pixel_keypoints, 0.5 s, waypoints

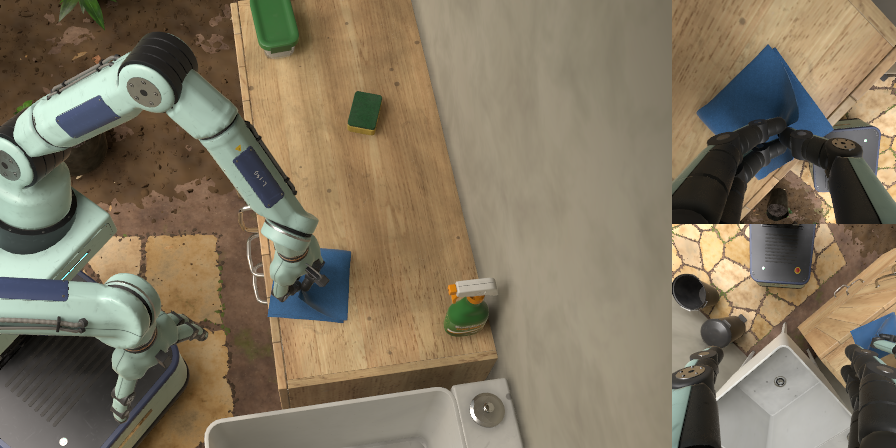R -295 242 1432, -1 44 90, 59 -72 36, 152, tips 0 -92 177, 15 90 178, -15 90 178. L -79 122 1767, 1 43 90, -63 70 -32, 0, tips 0 5 172, 15 -6 175, -15 -7 176. Camera 2509, 1 -44 -90

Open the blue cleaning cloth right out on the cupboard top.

R313679504 L459551498459590498465581498t500481489i500515493m500516492
